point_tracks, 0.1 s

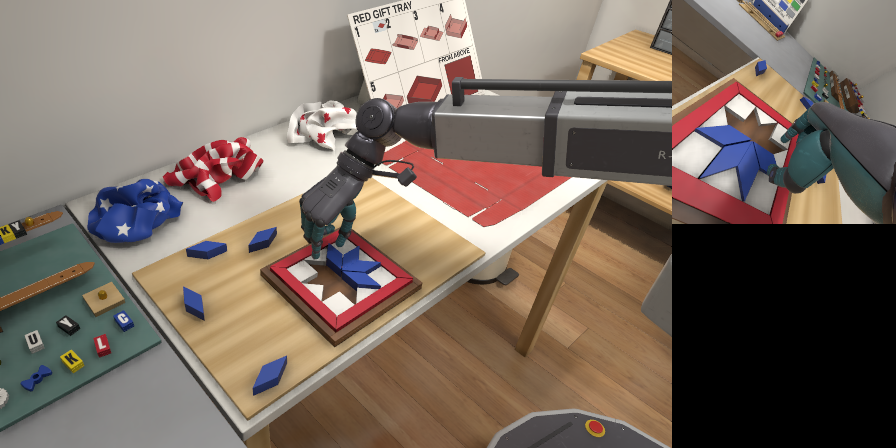R -14 39 938, -5 78 63, -78 36 -52, 19, tips 15 21 122, 16 74 123, 7 37 87, -9 32 78, -18 32 70. Base. Camera 1492, 4 -77 -64
0: (330.3, 189.2, 0.863)
1: (335.7, 241.1, 0.949)
2: (318.0, 249.8, 0.928)
3: (0.015, 0.021, 0.122)
4: (0.016, 0.074, 0.123)
5: (0.007, 0.037, 0.087)
6: (-0.009, 0.032, 0.078)
7: (-0.018, 0.032, 0.070)
base: (0.000, 0.000, 0.000)

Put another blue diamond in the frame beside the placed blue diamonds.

0: (305.7, 190.7, 0.841)
1: (313.9, 244.0, 0.926)
2: (294.5, 252.1, 0.907)
4: (0.015, 0.074, 0.123)
5: (0.007, 0.036, 0.086)
6: (-0.009, 0.032, 0.077)
